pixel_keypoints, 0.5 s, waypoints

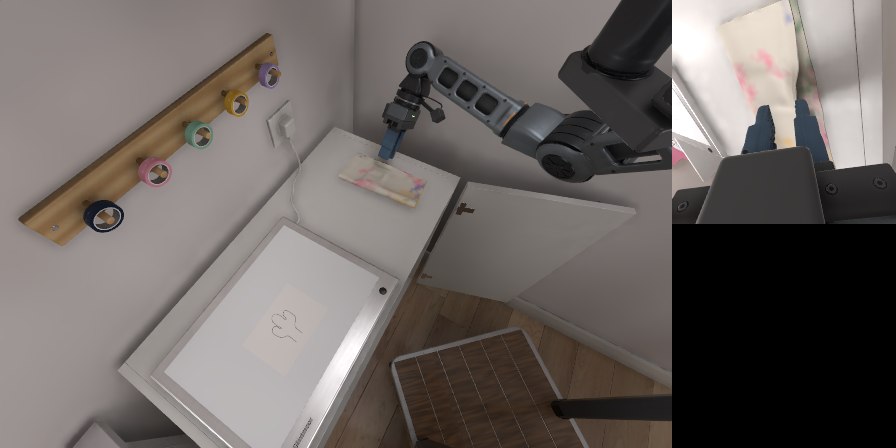R 134 -186 803, -31 82 48, 54 -26 80, 22. Camera 1446, -4 -52 -85

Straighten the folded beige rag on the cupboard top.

R579327455548395471566392485
